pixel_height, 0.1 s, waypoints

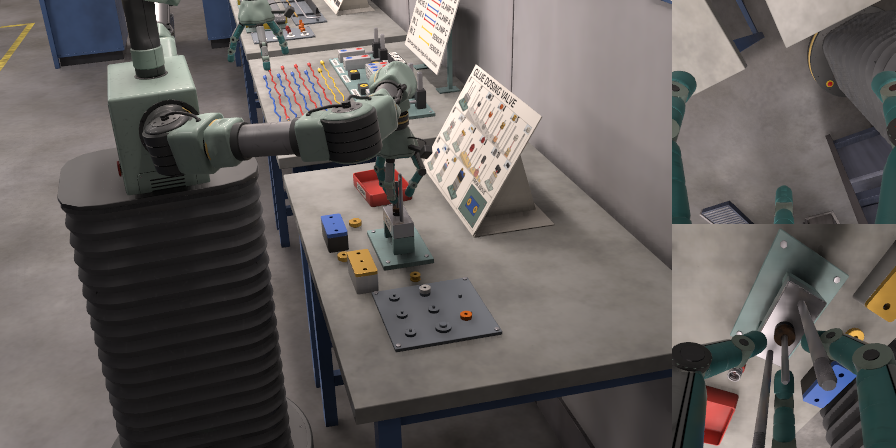R 77 726 1556, 0 100 -1, -98 0 -17, 33, tips 0 -25 147, 21 12 147, -21 12 146. L -232 540 2026, 0 100 0, 25 0 -97, 142, tips 0 82 147, 71 -41 147, -71 -41 147. Base. Camera 864, -3 45 89, 100 7 0

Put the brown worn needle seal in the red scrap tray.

R397204107501500499500t500501500i499499500m500500500 L260056323500500500500 B500501500
